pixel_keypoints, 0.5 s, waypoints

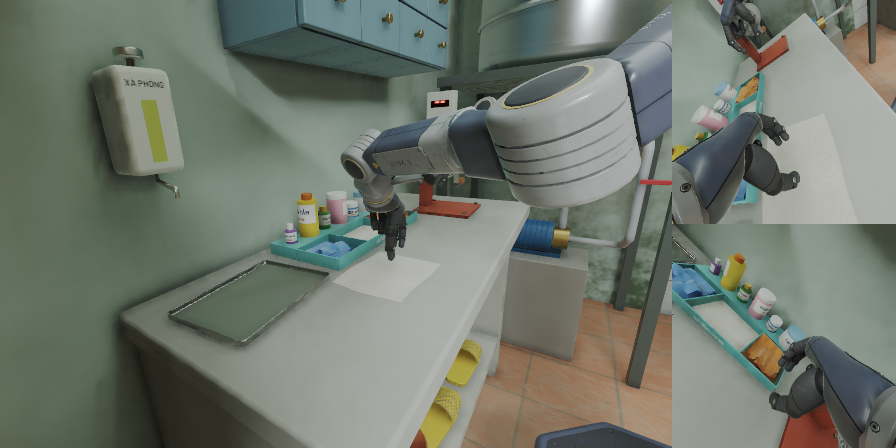R 283 -127 971, -10 93 35, -91 -22 34, 42, tips 15 18 124, 24 75 125, 6 75 125, -10 40 66, -22 39 60. L 125 50 689, 9 95 30, -36 31 -88, 50, tips 15 -14 124, 24 -79 125, 6 -79 125, -10 -41 66, -21 -39 59. Base. Camera 312, -5 -96 -29

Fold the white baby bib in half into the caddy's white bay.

R613368485618433483593428484t500500500i500500500m500500500l500500499 L549473515541564515557546508t500500500i500500500m500499500r500500500l500500500 B500500500
